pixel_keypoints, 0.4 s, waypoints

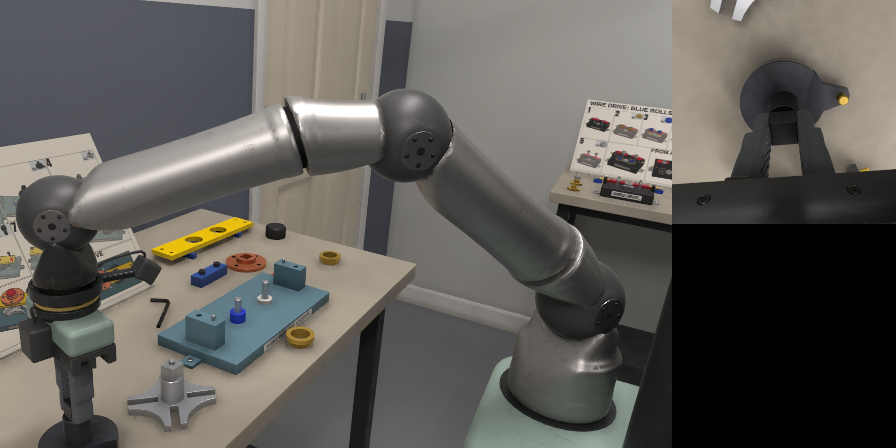R -289 200 657, -7 94 33, 72 28 -63, 20. Camera 1360, 8 -94 -33

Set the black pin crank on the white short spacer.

R233506465237656458245667477
